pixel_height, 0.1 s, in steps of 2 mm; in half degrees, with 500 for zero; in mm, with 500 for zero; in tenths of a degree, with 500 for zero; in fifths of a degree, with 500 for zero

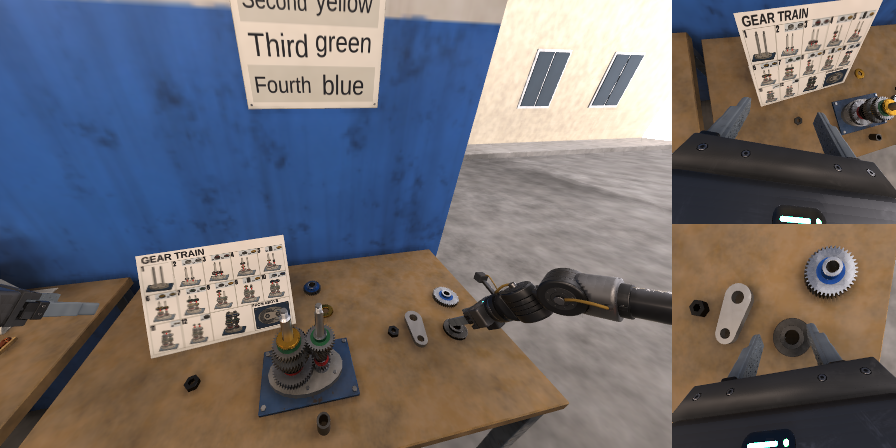R 384 593 456, -28 85 45, 85 1 52, 61. L -493 333 284, 15 77 63, 97 0 -22, 88. Base. Head -11 30. Camera 1449, 0 50 87, 100 0 0

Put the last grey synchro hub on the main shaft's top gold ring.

R460318422500501499500 L067303558500500500500 B500500500
